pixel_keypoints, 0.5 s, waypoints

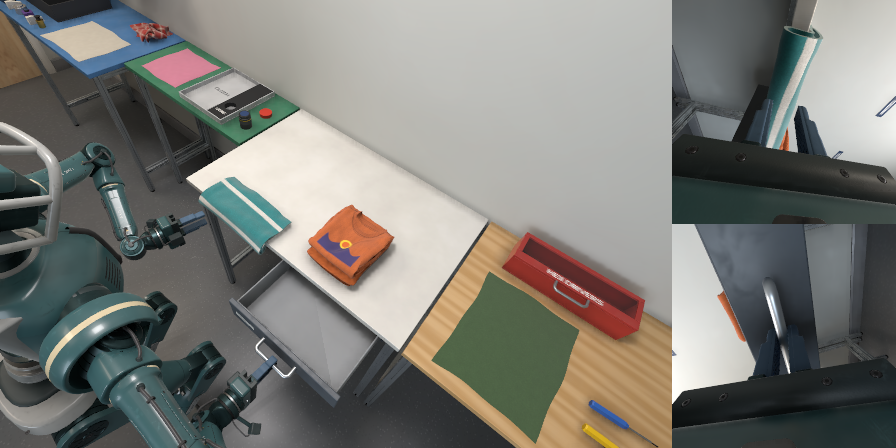R -174 376 910, 61 -47 63, -19 69 70, 12. L -435 -17 1089, 78 -42 46, 12 -63 -77, 28. Base. Camera 1690, 9 -60 -80

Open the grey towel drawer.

R395765492431709497431713488 L328514499364484500367498500 B500500500
